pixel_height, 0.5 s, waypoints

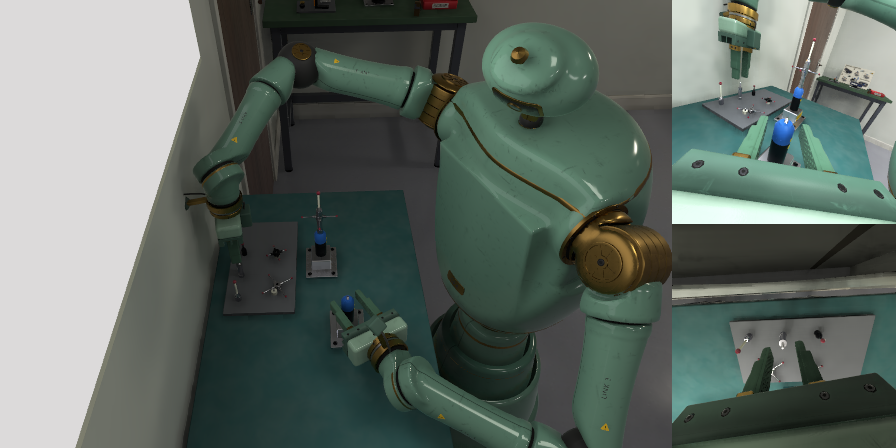R -220 804 737, 0 100 0, -21 0 98, 32. L 15 804 600, -48 10 87, 87 0 49, 44. Base. Camera 895, -1 70 71, 100 1 0

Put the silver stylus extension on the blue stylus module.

R237258066501500500500 L346302091500500500490
